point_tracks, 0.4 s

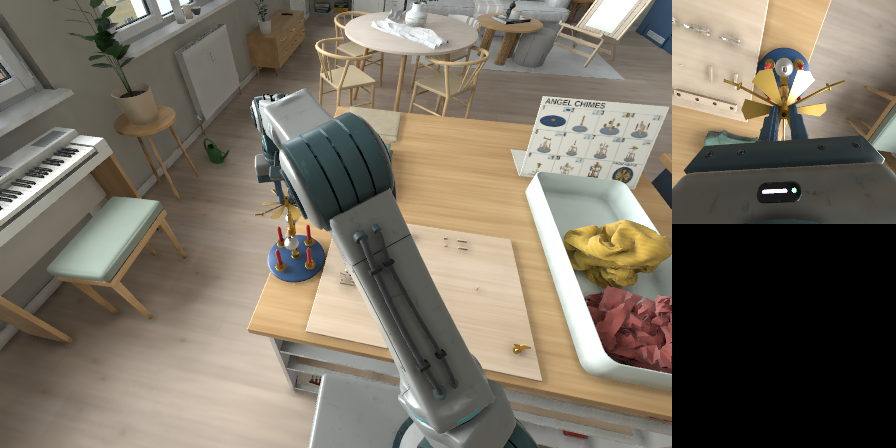R -125 -66 759, 0 68 74, -99 13 -11, 15. Base. Head 10 48. Camera 783, 0 -67 -74
0: (278.9, 156.9, 0.671)
1: (292.3, 195.9, 0.761)
2: (278.5, 197.5, 0.757)
base: (0.000, 0.000, 0.000)
head: (0.173, 0.839)

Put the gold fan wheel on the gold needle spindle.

0: (279.4, 160.9, 0.679)
1: (289.8, 199.3, 0.768)
2: (281.9, 200.3, 0.766)
